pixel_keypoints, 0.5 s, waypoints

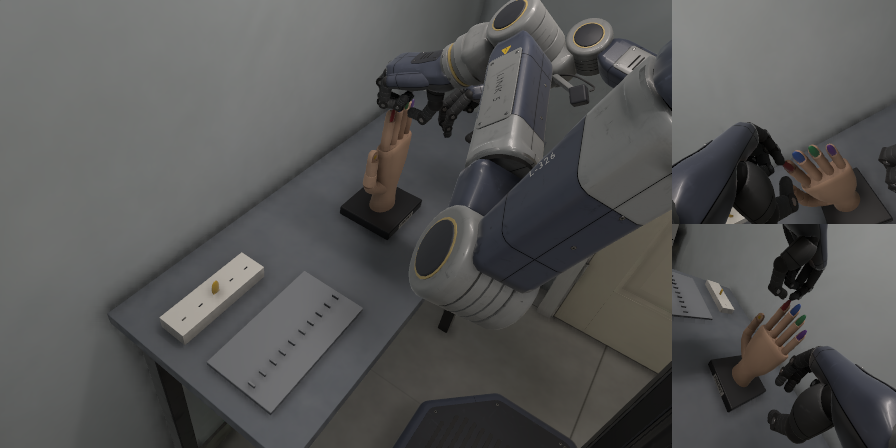R 220 -164 890, -36 65 67, -93 -27 -24, 30, tips 15 24 124, 24 69 125, 6 69 125, -10 40 66, -21 39 59. L 101 -171 779, -17 57 80, 81 55 -22, 7, tips 17 -31 106, 18 -63 108, 6 -43 74, -10 -40 66, -21 -39 59. Base. Camera 650, 9 -71 -69

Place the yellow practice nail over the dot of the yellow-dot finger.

R661276500635368501609354499t500500500i500500500m500500500r500500500l500500500 L578247429561356438549346438t501500500i500501499m500500500r500500500l501500500 B500500500
